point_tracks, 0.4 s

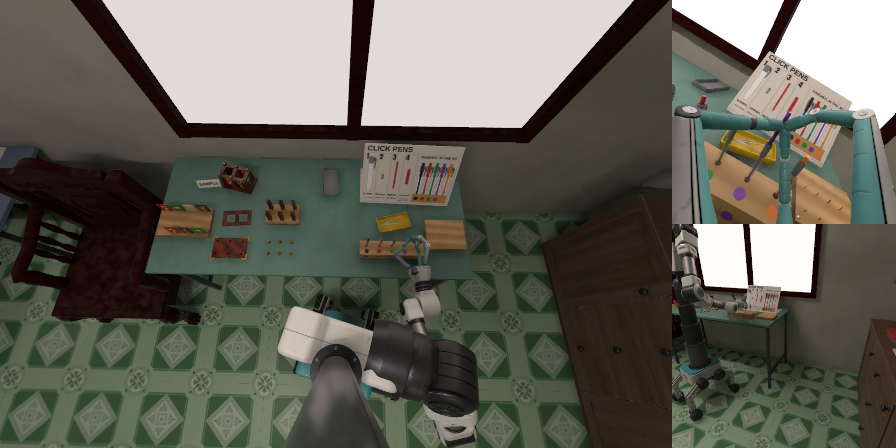R 299 34 1173, -14 -92 36, 99 -13 5, 2, tips 0 -8 166, 5 4 168, -5 5 167. Base. Head 17 69. Camera 2039, 0 -36 -93
0: (415.9, 260.2, 1.130)
1: (406.3, 231.8, 1.173)
2: (411.5, 231.2, 1.174)
3: (0.000, -0.008, 0.166)
4: (0.005, 0.004, 0.168)
5: (-0.005, 0.005, 0.167)
base: (0.000, 0.000, 0.000)
head: (0.302, 1.198)

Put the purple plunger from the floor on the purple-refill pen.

0: (415.8, 260.6, 1.132)
1: (406.4, 232.2, 1.175)
2: (411.2, 231.6, 1.175)
3: (0.000, -0.005, 0.165)
4: (0.001, 0.001, 0.165)
5: (-0.002, 0.001, 0.164)
head: (0.299, 1.198)
